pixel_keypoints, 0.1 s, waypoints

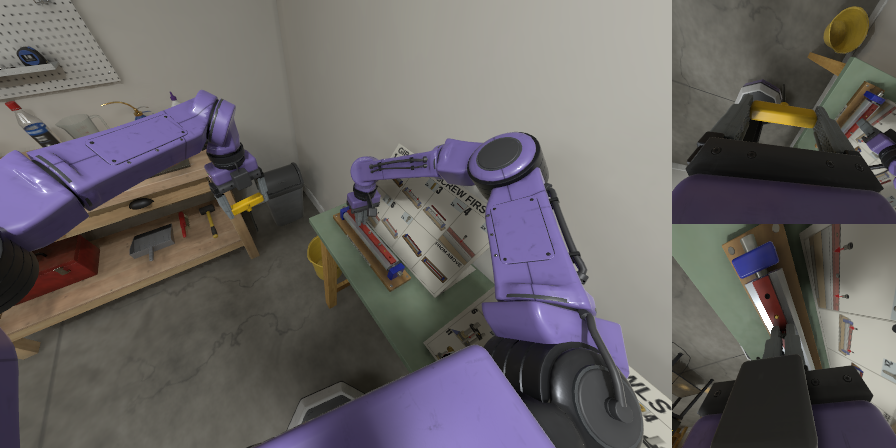R 86 -13 801, 0 64 77, 94 -27 22, 8. L -221 -51 571, -1 65 76, 75 -50 43, 83. Base. Camera 688, 0 -65 -76

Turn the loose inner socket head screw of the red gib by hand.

R527455498521493504526494493 L393406498427455495392481503 B500500500
